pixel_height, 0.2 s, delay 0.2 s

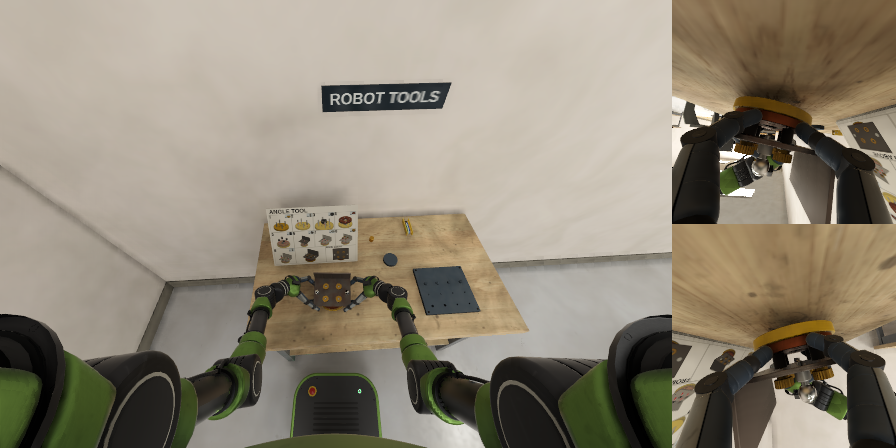R 53 968 381, -82 58 5, -7 0 -100, 63, tips 0 -21 146, 12 32 148, -12 85 142. L -88 968 384, 82 57 5, -6 0 100, 62, tips 0 21 145, 12 -32 146, -12 -84 141. Base. Head 0 52. Camera 1023, 0 79 62, 100 0 0

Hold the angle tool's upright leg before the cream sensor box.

R345290058497494499499t500500501i500500498m500499499 L318290055496507501499t500499501i500499500m500500500 B500500500 E500500
